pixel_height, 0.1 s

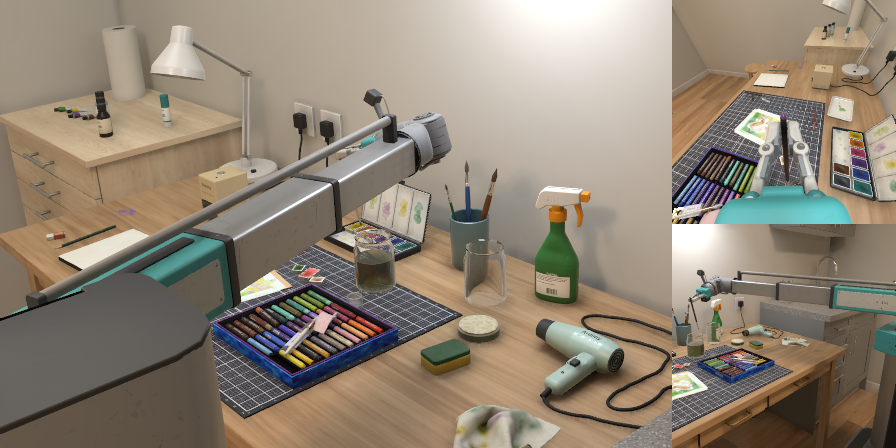R -26 535 1654, -80 27 54, 56 0 83, 6. Camera 826, -3 38 92, 100 7 0

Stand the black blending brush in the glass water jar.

R355149292500501500494
